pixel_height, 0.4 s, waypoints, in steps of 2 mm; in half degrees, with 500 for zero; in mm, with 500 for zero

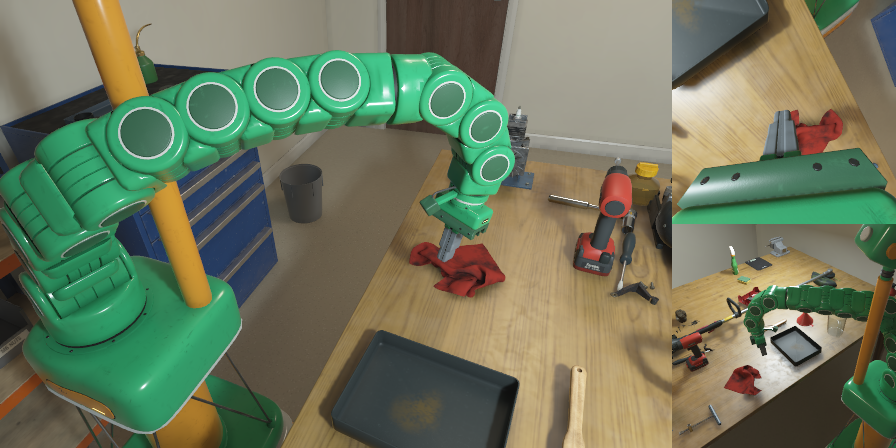R 180 558 659, -19 98 0, -64 -13 76, 0. Camera 1460, -4 58 81, 100 6 0

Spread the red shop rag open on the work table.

R444260428492546499501
